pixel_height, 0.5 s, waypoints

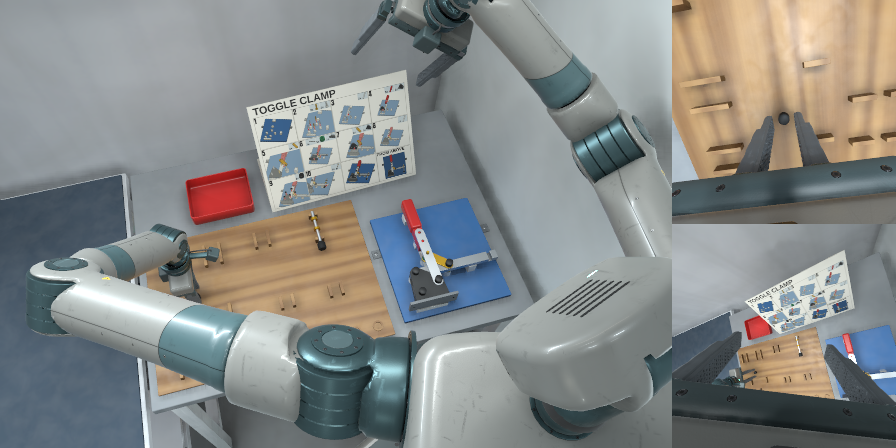R 92 735 777, -39 87 29, 88 45 -14, 128. L -362 1263 545, 0 100 0, 25 0 -97, 32. Camera 1292, -1 86 51, 100 1 0

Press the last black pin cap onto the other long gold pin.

R389062557 L195295016500499500468
